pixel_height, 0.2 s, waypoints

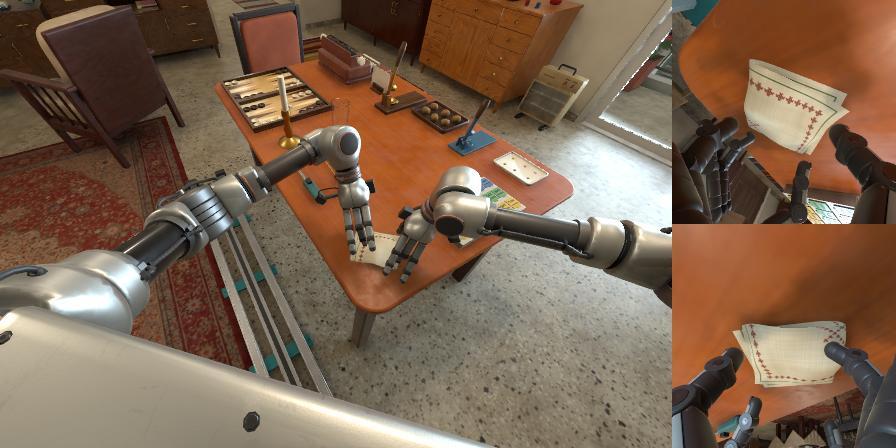R 166 586 396, -31 95 10, -28 1 -96, 72, tips 0 -46 145, 23 102 130, 0 44 147, -23 100 131. L 74 562 425, 28 89 -37, 10 35 93, 81, tips 0 50 145, 23 -103 129, 0 -49 147, -23 -102 129. Base. Head 14 52. Camera 620, 0 79 62, 100 0 0

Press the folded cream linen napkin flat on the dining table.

R397244027500501500501t500500500i500502498m500500500r500503497 L363230051500500500501t500500500i500500500m500499500r500500500 B500500500
